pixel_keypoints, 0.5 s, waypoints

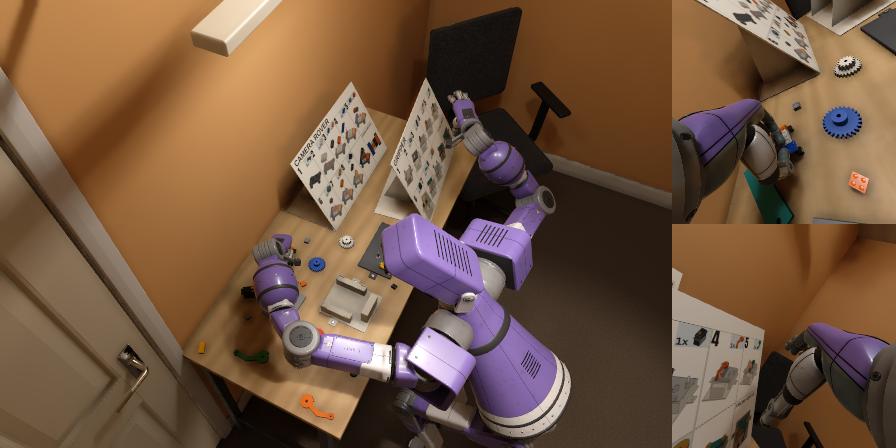R 388 -361 1789, -5 -8 100, -9 -99 -8, 96, tips 15 -12 123, 21 106 124, 4 106 125, -13 107 122. L -157 111 1726, 2 58 81, -13 81 -57, 1, tips 18 -35 106, 18 -57 108, 6 -43 74, -10 -40 66. Base. Camera 1495, -2 -58 -82

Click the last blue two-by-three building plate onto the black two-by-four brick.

R626329500t500500500i500500500m500500500r500500500 L446523508451557509451552506t500497498i501505498m500500497r500500498
